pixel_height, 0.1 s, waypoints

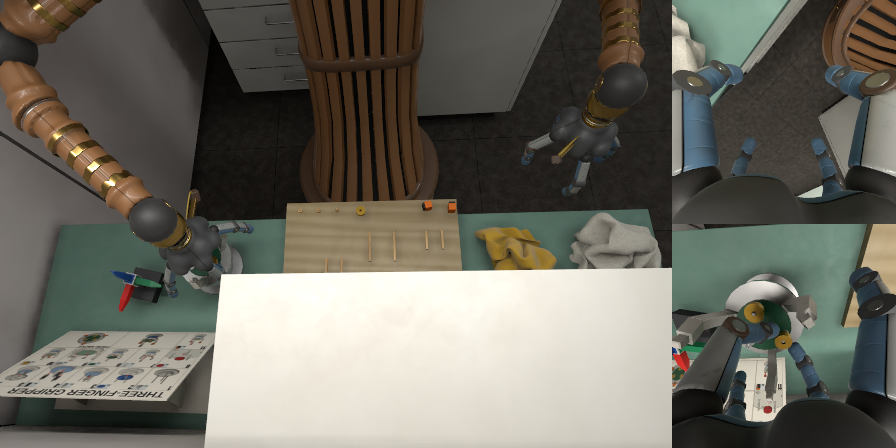R -405 988 272, 0 100 0, 67 0 -75, 26, tips 0 -23 178, 116 0 177, 0 23 178, -116 0 177. L 456 1016 515, 0 100 0, -100 0 2, 150, tips 0 85 179, 85 0 179, 0 -84 179, -84 0 179. Base. Camera 1125, -10 94 34, 99 10 0

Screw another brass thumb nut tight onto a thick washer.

R210259138500432500503t500498500i517500490m500500500r481500489 L562157109500500500499t500500500i500500500m500500500r500500500 B500500500
